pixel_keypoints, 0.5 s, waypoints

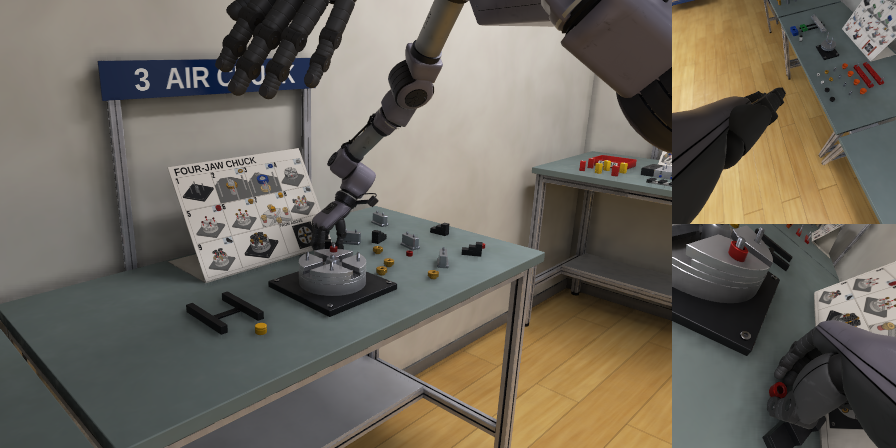R -17 78 1574, -1 96 29, -84 15 -52, 22, tips 15 27 124, 22 64 125, 5 64 125, -11 40 66, -27 38 60. L -20 -161 538, -6 68 73, 64 -54 55, 29, tips 55 -104 74, 30 -143 97, 5 -154 102, -20 -144 98, -44 -120 88. Base. Camera 1410, 1 -95 -30

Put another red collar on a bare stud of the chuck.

R493478501496540498490542505t500505500i500495501m500492500r500500500l500500500 L485094501494231499462258503t500500500i500500501m500500500r500500500l499498497
